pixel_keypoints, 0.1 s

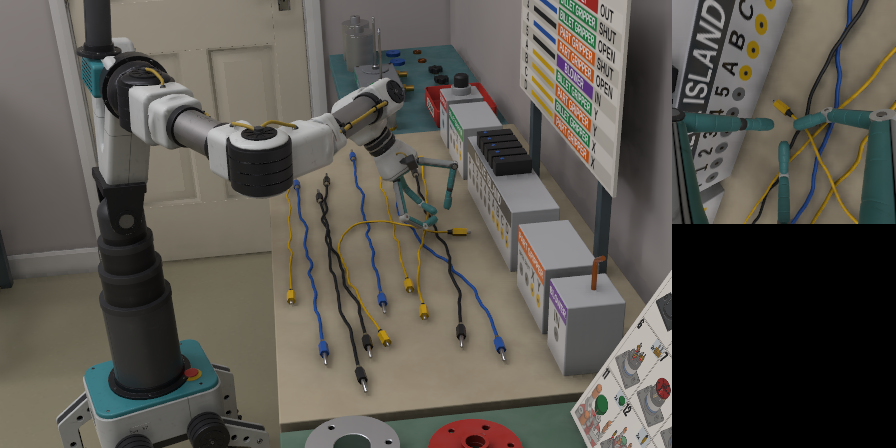R 221 -4 1882, 63 71 32, -78 54 33, 29, tips 0 -21 167, 18 10 167, -18 11 167. Base. Camera 877, -6 -89 -45

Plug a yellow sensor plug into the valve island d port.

R583442497630493499607516499t500500500i500500500m500500500 B500500500
